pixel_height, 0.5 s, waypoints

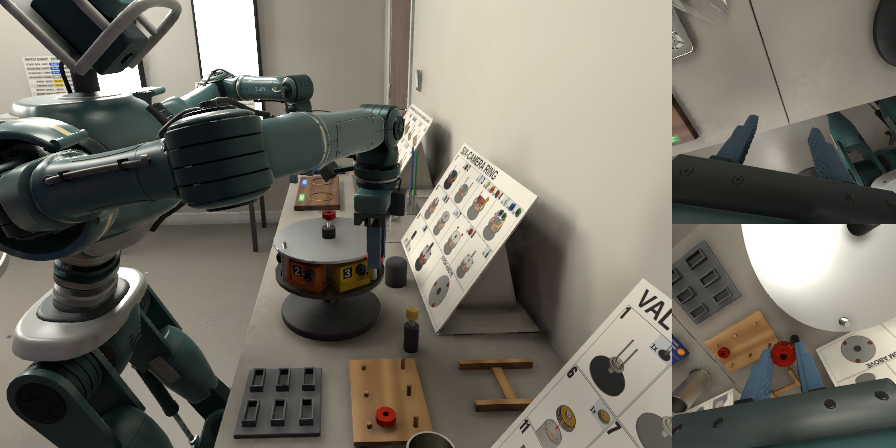R 58 323 662, 0 100 0, 28 0 96, 27. L -93 307 1102, 0 100 0, -49 0 -87, 62. Base. Camera 505, -1 37 93, 100 2 0

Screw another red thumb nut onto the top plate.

R373215229500402500491 L301174197 B500500500
